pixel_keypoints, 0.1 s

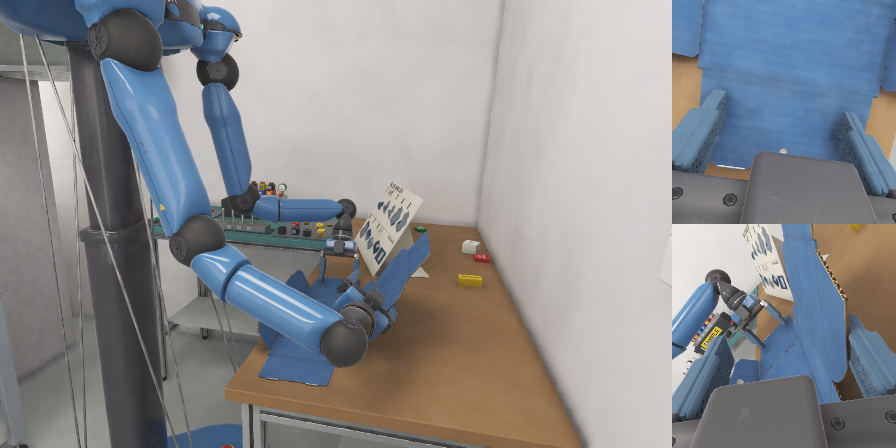R 77 147 853, 29 -18 94, 73 68 -9, 94. L 6 173 1273, -11 98 -17, -98 -8 17, 94. Base. Camera 507, 3 -97 -25

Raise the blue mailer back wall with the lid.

R515632500509576502549623500 L505526501 B500500500
